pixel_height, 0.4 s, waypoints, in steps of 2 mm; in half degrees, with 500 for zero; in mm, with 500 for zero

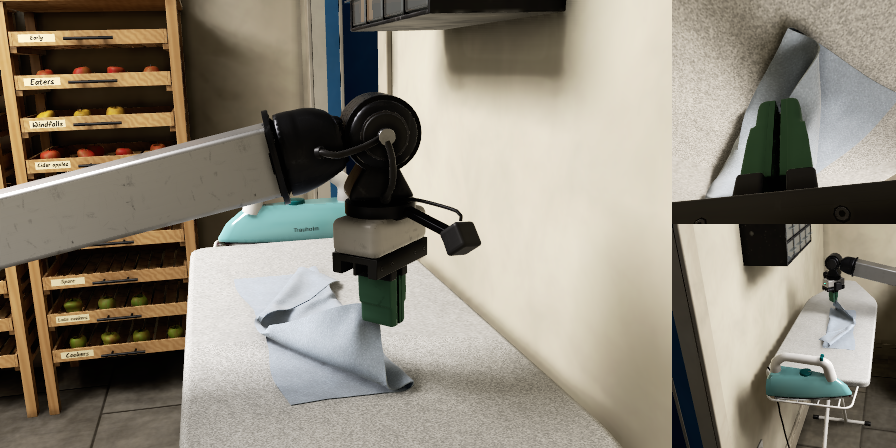R 41 249 647, 1 100 1, -60 1 -80, 2. Camera 1201, -1 23 97, 100 3 0

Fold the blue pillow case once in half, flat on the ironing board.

R353325476500547501498
